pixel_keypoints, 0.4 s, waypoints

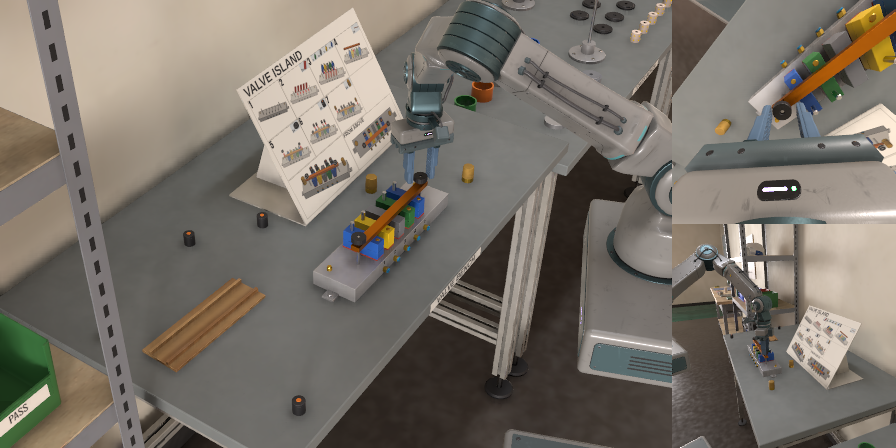R 163 -98 1821, 0 79 62, -93 23 -29, 35. Base. Camera 1148, 0 -79 -62

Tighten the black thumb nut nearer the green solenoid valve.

R587348502587414508579437494 B500500500
